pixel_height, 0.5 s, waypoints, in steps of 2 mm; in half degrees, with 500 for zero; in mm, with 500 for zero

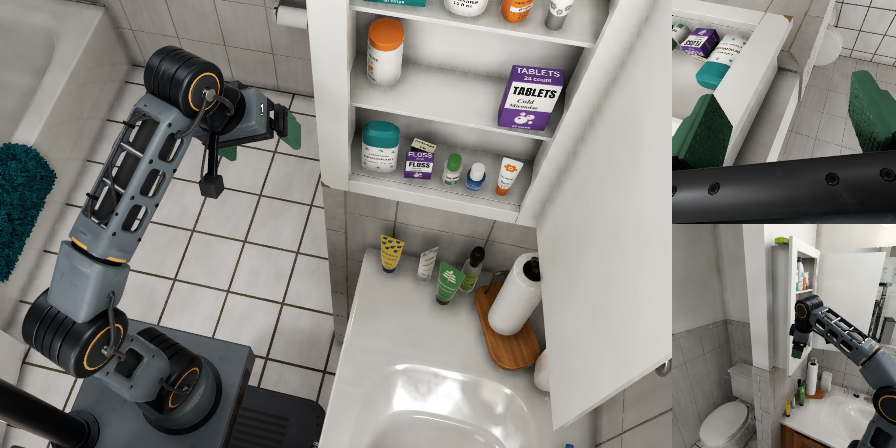R -126 792 543, 37 91 18, -93 36 7, 94. Camera 2271, -2 89 46, 100 2 0

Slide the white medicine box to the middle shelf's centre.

R306151764475458415500
